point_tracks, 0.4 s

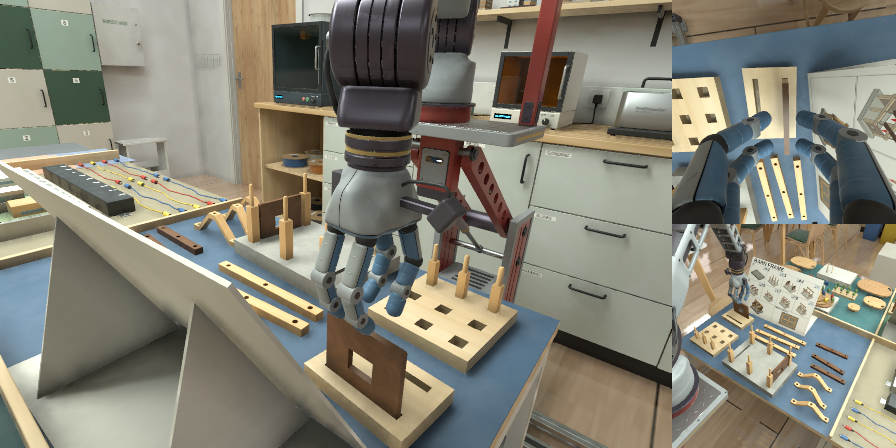R 33 84 410, -3 93 36, -72 23 -65, 26, tips 19 -21 147, 18 21 147, -18 21 147, -18 -21 146. Base. Camera 356, 3 -93 -36
0: (373.8, 193.7, 0.367)
1: (380.8, 295.6, 0.426)
2: (351.2, 311.7, 0.395)
3: (0.019, -0.021, 0.147)
4: (0.018, 0.021, 0.147)
5: (-0.018, 0.021, 0.147)
6: (-0.018, -0.021, 0.146)
base: (0.000, 0.000, 0.000)

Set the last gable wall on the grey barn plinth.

0: (373.7, 198.1, 0.369)
1: (380.6, 299.1, 0.427)
2: (351.3, 315.3, 0.397)
4: (0.018, 0.022, 0.147)
6: (-0.018, -0.022, 0.146)
